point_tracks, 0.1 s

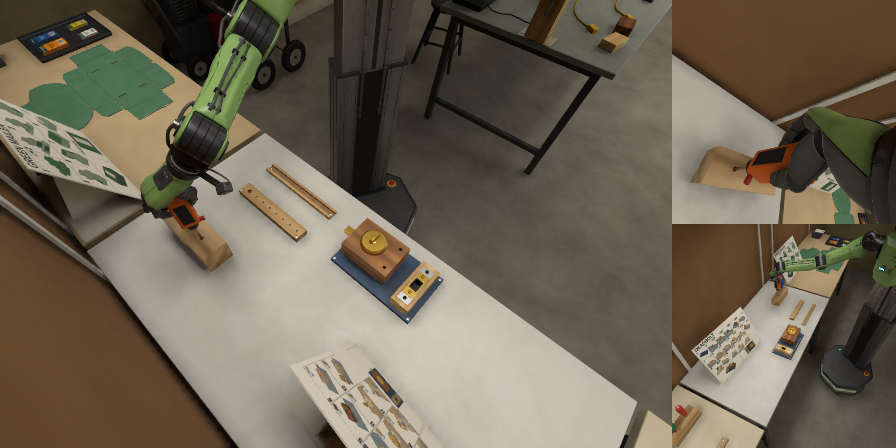R -335 -37 725, -14 24 96, -87 43 -24, 36, tips 15 20 124, 21 71 126, 4 71 125, -12 71 121. Base. Camera 806, 1 -54 -84
0: (157.5, 186.4, 0.609)
1: (190.4, 200.1, 0.731)
2: (164.6, 211.0, 0.718)
3: (0.015, 0.020, 0.124)
4: (0.021, 0.071, 0.126)
5: (0.004, 0.071, 0.125)
6: (-0.012, 0.071, 0.121)
base: (0.000, 0.000, 0.000)

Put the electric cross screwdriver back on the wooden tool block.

0: (162.3, 190.4, 0.621)
1: (189.8, 204.7, 0.742)
2: (171.5, 213.0, 0.731)
3: (0.017, 0.057, 0.112)
4: (0.020, 0.050, 0.119)
5: (0.004, 0.062, 0.122)
6: (-0.011, 0.064, 0.120)
base: (0.000, 0.000, -0.001)
